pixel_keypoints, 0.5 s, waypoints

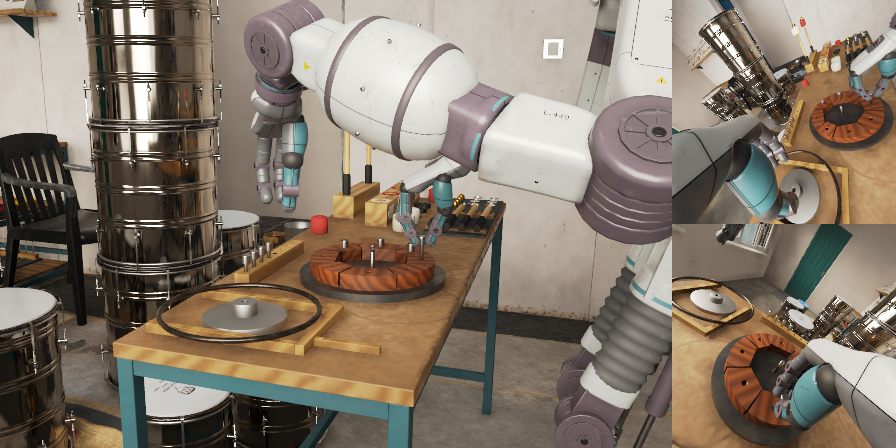R 168 23 1261, -2 97 22, -94 -9 32, 4, tips 22 45 153, 34 68 154, 9 69 154. L -81 -43 987, 0 97 22, 33 21 -92, 50, tips 21 -23 153, 29 -93 154, 6 -93 154. Camera 390, 1 -98 -22

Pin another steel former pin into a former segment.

R589441503590532504581531502t500507498i498495499m499495498 L445336500452462498440450502t500500500i500501500m500500500
